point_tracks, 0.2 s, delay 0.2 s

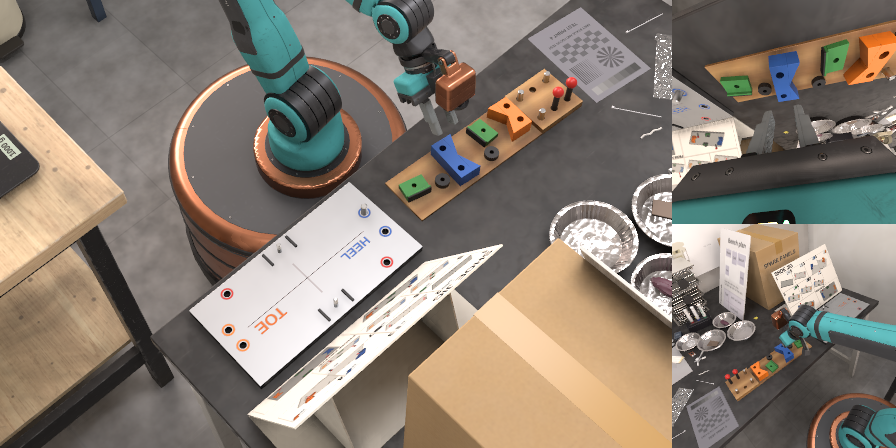R 198 -186 1742, 37 79 50, 77 -56 31, 28. Camera 1528, -4 -51 -86
0: (421.6, 65.2, 1.682)
1: (433.0, 128.8, 1.734)
2: (452.3, 115.0, 1.749)

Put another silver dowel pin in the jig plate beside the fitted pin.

0: (462.4, 35.3, 1.708)
1: (480.3, 95.5, 1.764)
2: (494.4, 78.9, 1.782)
